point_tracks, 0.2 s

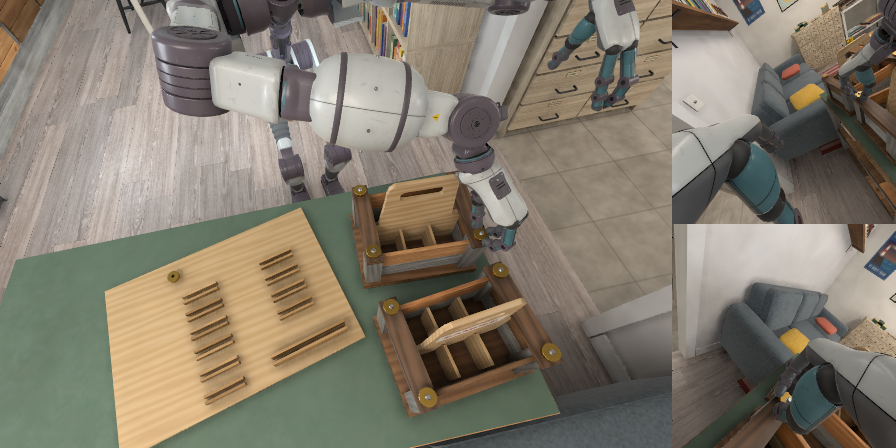R 310 9 677, 7 50 87, 54 71 -45, 13, tips 22 43 152, 33 70 153, 9 83 155. L 513 -304 684, 8 50 86, -34 -80 49, 119, tips 21 14 152, 30 -130 154, 6 -130 154. Camera 1523, -7 -50 -86
0: (504.8, 194.7, 0.573)
1: (477.0, 221.8, 0.684)
2: (488.8, 233.1, 0.669)
3: (0.022, 0.043, 0.152)
4: (0.033, 0.070, 0.153)
5: (0.009, 0.083, 0.155)
10: (614.5, 20.9, 0.581)
11: (554.5, 61.7, 0.719)
12: (601.3, 99.8, 0.650)
13: (0.021, 0.014, 0.152)
14: (0.030, -0.130, 0.154)
15: (0.006, -0.130, 0.154)

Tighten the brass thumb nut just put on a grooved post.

0: (503.6, 195.2, 0.571)
1: (475.8, 222.3, 0.683)
2: (487.8, 233.6, 0.668)
3: (0.022, 0.042, 0.152)
4: (0.033, 0.071, 0.153)
5: (0.009, 0.084, 0.155)
10: (614.2, 20.8, 0.580)
11: (554.3, 61.6, 0.718)
12: (601.1, 99.7, 0.650)
